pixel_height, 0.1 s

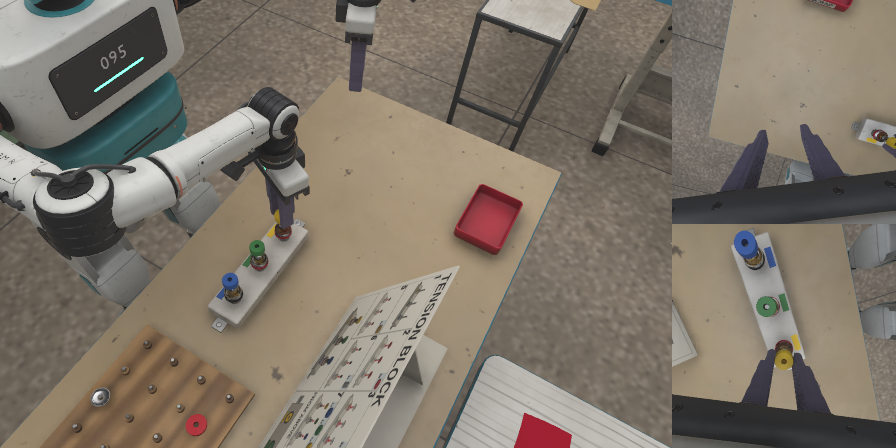R -75 822 580, 0 100 0, -55 0 84, 26. L 64 696 828, 0 100 0, -11 0 -99, 50. Base. Camera 915, 3 83 56, 100 -3 0

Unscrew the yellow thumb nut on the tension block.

R281213094500499500514 L356073219 B500500500
